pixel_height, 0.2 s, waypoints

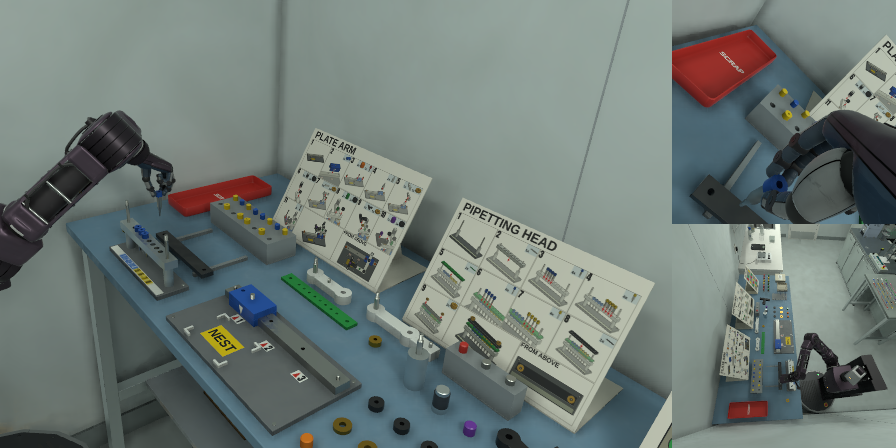R -395 642 1377, 1 100 1, 74 -1 67, 10, tips 13 28 105, 20 50 106, 5 51 105, -9 35 50, -18 34 45. Base. Camera 800, 3 45 89, 100 -7 0

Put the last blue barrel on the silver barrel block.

R138195161499504501490t500506498i500497499m500497499r500500500l500500500 B500500500
